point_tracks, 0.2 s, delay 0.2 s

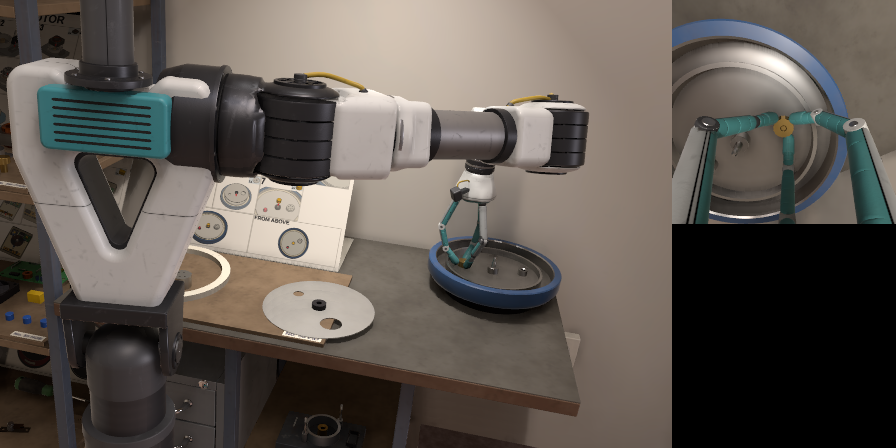R 273 78 1379, -8 92 38, -33 -39 86, 21, tips 0 -15 199, 12 7 199, -15 16 201. Base. Camera 633, 8 -92 -38
0: (471.4, 207.6, 1.333)
1: (467.0, 263.8, 1.362)
2: (457.5, 255.5, 1.397)
3: (0.000, -0.015, 0.199)
4: (0.012, 0.007, 0.199)
5: (-0.015, 0.016, 0.201)
base: (0.000, 0.000, 0.000)

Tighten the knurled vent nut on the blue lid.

0: (472.2, 208.0, 1.333)
1: (473.1, 263.5, 1.367)
2: (452.9, 256.6, 1.391)
3: (0.000, -0.019, 0.199)
4: (0.014, 0.010, 0.199)
5: (-0.019, 0.016, 0.200)
